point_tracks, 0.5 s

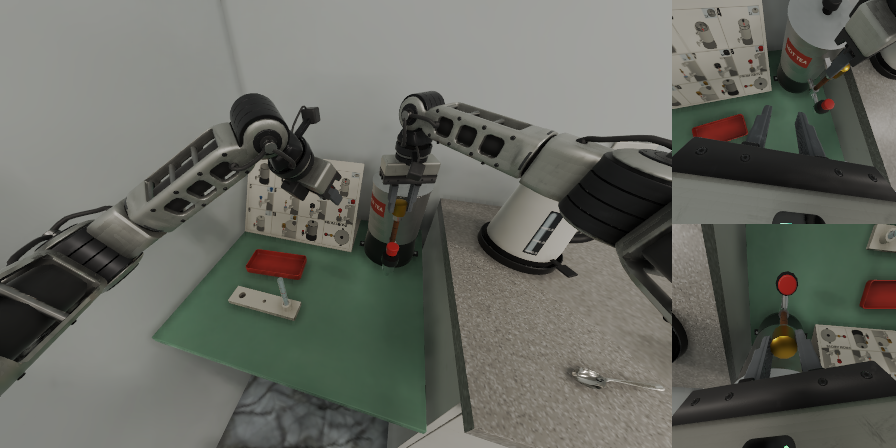R 154 -43 537, 0 77 64, -100 3 -4, 32. L -15 -60 466, 39 30 87, 77 41 -48, 34. Base. Head 5 40. Camera 581, 0 -77 -64
0: (409.7, 157.5, 0.460)
1: (409.7, 204.9, 0.538)
2: (388.3, 205.6, 0.536)
10: (296.5, 163.5, 0.362)
11: (337.6, 198.7, 0.453)
12: (318.0, 189.7, 0.479)
base: (0.000, 0.000, 0.000)
head: (0.087, 0.696)

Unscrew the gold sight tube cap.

0: (409.5, 157.6, 0.460)
1: (412.9, 205.9, 0.536)
2: (384.7, 204.8, 0.539)
10: (296.4, 163.5, 0.362)
11: (337.5, 198.7, 0.453)
12: (318.0, 189.7, 0.479)
head: (0.087, 0.694)
